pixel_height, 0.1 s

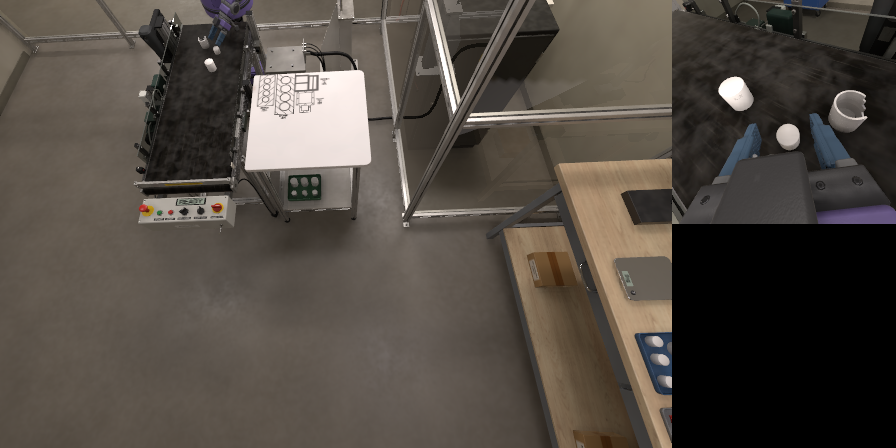R -772 1152 1630, -60 56 -57, -69 0 72, 66. Base. Camera 1223, -3 93 36, 100 4 0

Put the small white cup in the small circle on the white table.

R214040070 B500500500
